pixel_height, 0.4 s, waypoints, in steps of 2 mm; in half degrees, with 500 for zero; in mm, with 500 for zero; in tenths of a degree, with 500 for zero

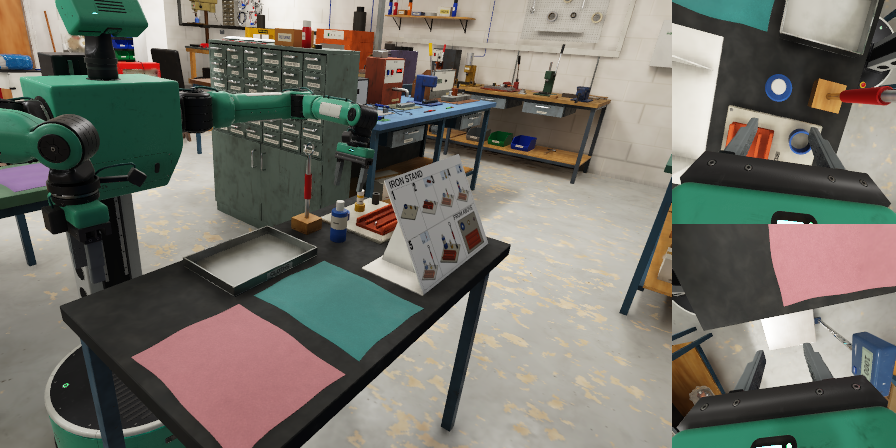R -385 375 624, -1 100 0, 76 0 -65, 56. L 64 423 1279, -14 97 -19, -81 0 59, 74. Base. Camera 1404, 2 40 92, 100 -6 0

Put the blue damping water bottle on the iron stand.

R087267515500500500500 L339192487494498504500 B500500500
